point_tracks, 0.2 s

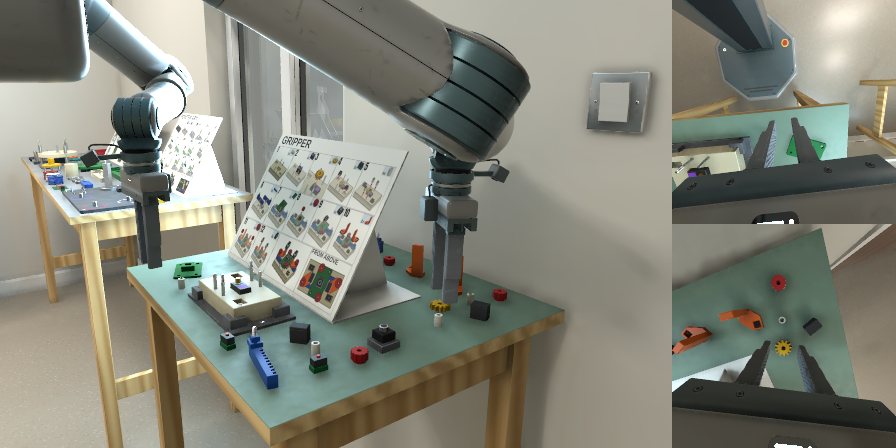R 183 109 884, -1 97 26, 11 26 -96, 50. L -346 65 980, 0 97 25, -60 -20 77, 28. Base. Camera 367, 0 -97 -25
0: (447.7, 218.9, 0.853)
1: (437.0, 280.2, 0.917)
2: (449.8, 295.8, 0.850)
10: (144.1, 195.0, 0.949)
11: (146.2, 254.7, 0.998)
12: (154.6, 261.1, 0.961)
base: (0.000, 0.000, 0.000)

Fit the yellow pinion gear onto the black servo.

0: (444.7, 223.2, 0.856)
1: (435.1, 284.3, 0.920)
2: (447.4, 299.9, 0.853)
10: (144.2, 195.0, 0.949)
11: (146.2, 254.7, 0.998)
12: (154.6, 261.1, 0.961)
